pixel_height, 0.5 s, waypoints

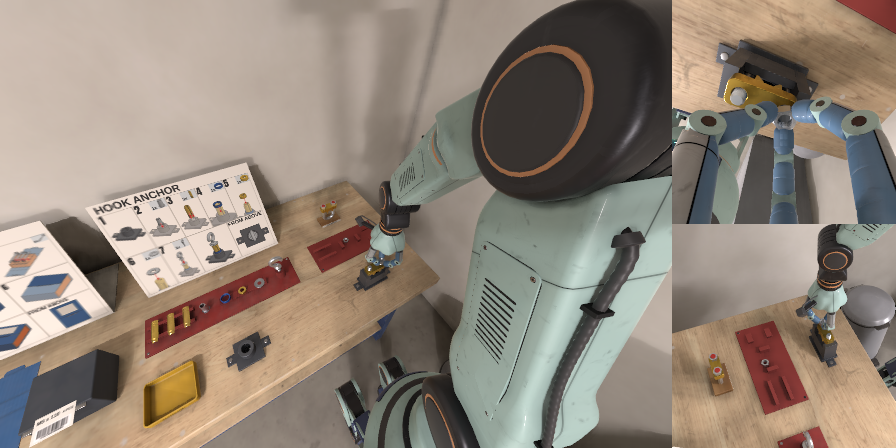R 137 575 362, 1 100 0, 92 -1 38, 14, tips 0 -14 146, 14 8 145, -13 7 146. Base. Camera 675, 0 75 66, 100 0 0

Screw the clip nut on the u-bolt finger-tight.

R381259101500626500486t500510495i488493494m512493493 B499500500
